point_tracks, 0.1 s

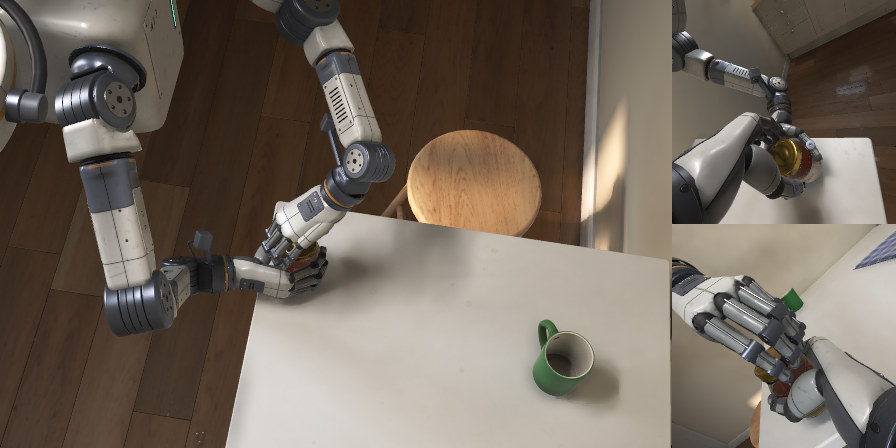R -46 36 1647, 66 -54 52, 74 61 -29, 41, tips 17 17 123, 24 72 123, 5 73 125, -12 79 121, -26 85 109. L -60 23 1598, -4 46 89, 91 -35 22, 73, tips 15 -3 124, 21 -91 126, 4 -91 125, -12 -91 122, -27 -93 108. Camera 1528, 3 -46 -89
0: (257.7, 285.1, 1.584)
1: (294.4, 233.1, 1.656)
2: (320.7, 255.4, 1.638)
3: (0.017, 0.017, 0.123)
4: (0.024, 0.072, 0.123)
5: (0.005, 0.073, 0.125)
6: (-0.012, 0.079, 0.121)
7: (-0.026, 0.085, 0.109)
10: (298.6, 201.6, 1.492)
11: (324.3, 227.2, 1.608)
12: (272.1, 247.0, 1.588)
13: (0.015, -0.003, 0.124)
14: (0.021, -0.091, 0.126)
15: (0.004, -0.091, 0.125)
16: (-0.012, -0.091, 0.122)
17: (-0.027, -0.093, 0.108)

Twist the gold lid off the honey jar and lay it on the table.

0: (257.6, 285.0, 1.584)
1: (297.6, 235.7, 1.653)
2: (317.4, 252.5, 1.640)
3: (0.020, 0.069, 0.101)
4: (0.020, 0.043, 0.114)
5: (0.005, 0.057, 0.119)
6: (-0.012, 0.070, 0.120)
7: (-0.027, 0.079, 0.110)
10: (299.0, 203.3, 1.492)
11: (322.0, 229.8, 1.608)
12: (275.3, 247.5, 1.590)
13: (0.015, -0.009, 0.124)
14: (0.021, -0.088, 0.126)
15: (0.004, -0.086, 0.125)
16: (-0.012, -0.086, 0.122)
17: (-0.027, -0.090, 0.109)
